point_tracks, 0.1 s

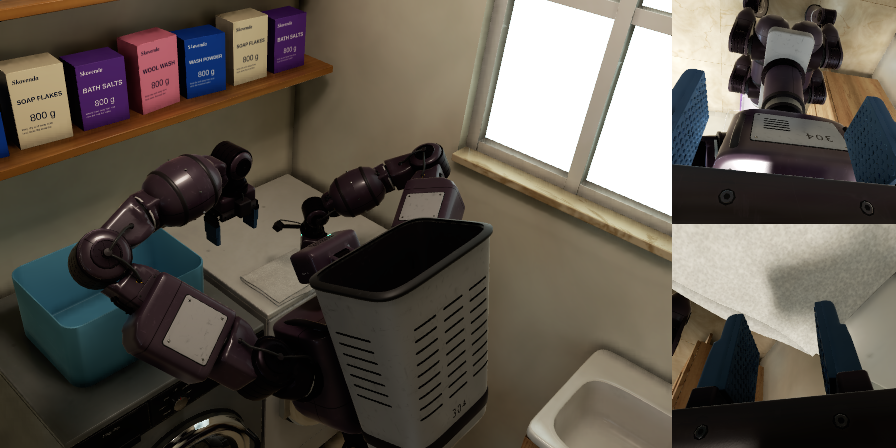R -87 101 2060, -16 78 61, -3 -62 78, 40. L -233 11 1544, -7 83 56, 68 -37 63, 94. Camera 1315, 7 -83 -56
0: (311.6, 225.7, 1.986)
1: (305.8, 263.5, 2.036)
2: (306.0, 250.1, 2.083)
10: (230.5, 181.7, 1.478)
11: (250.4, 218.6, 1.581)
12: (210.8, 237.4, 1.508)

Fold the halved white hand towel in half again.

0: (314.0, 220.6, 2.017)
1: (306.1, 258.6, 2.060)
2: (311.7, 247.4, 2.110)
10: (230.4, 181.8, 1.478)
11: (250.3, 218.7, 1.581)
12: (210.7, 237.5, 1.509)
